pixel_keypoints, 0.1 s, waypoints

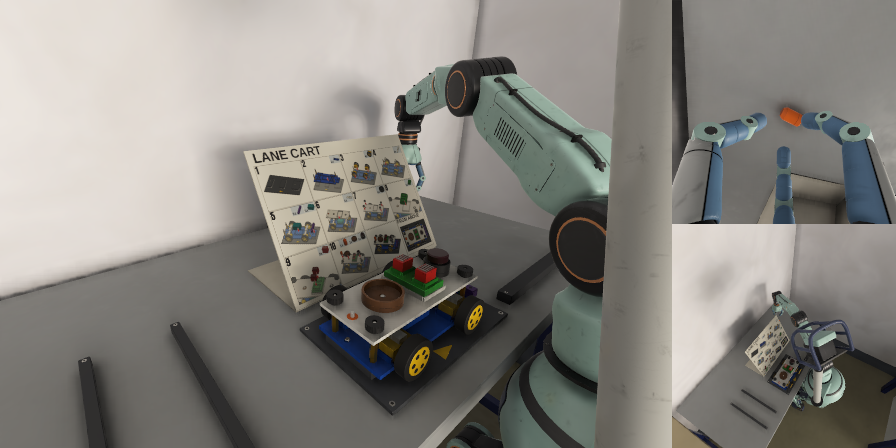R 218 -108 1062, 0 93 36, 46 32 -83, 46, tips 0 -31 146, 27 16 146, -27 15 146. Base. Camera 360, 0 -93 -37

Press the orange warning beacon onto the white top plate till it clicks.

R568407511560459506571465514t500500500i500500500m500500500 B500501500
